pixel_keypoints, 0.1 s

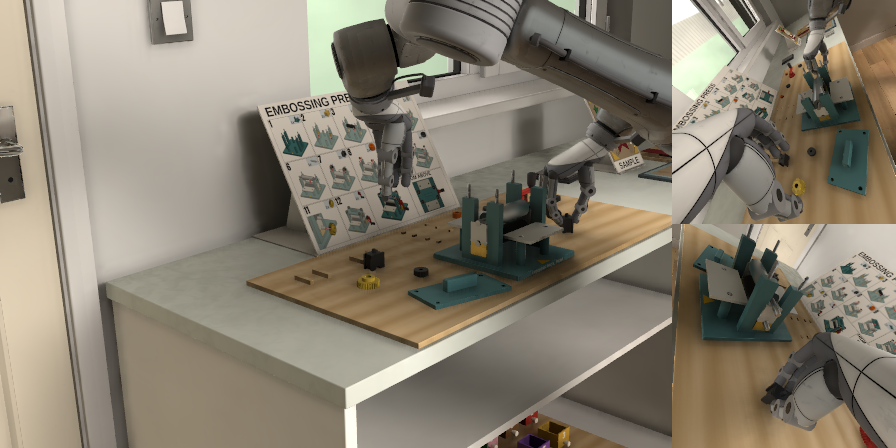R 435 -15 1652, 3 96 29, -100 3 1, 14, tips 16 35 134, 25 66 135, 6 66 135, -11 61 131. L 88 -60 1313, 4 96 29, -27 29 -92, 62, tips 12 -12 134, 25 -90 136, 7 -90 135, -12 -90 131. Base. Camera 1281, -3 -96 -29

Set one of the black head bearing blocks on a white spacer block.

R730372494733465494723466493t501512496i499493498m500495498r500501500 L556320500553448502563429498t500500500i500500500m500500500r500500500 B500500500
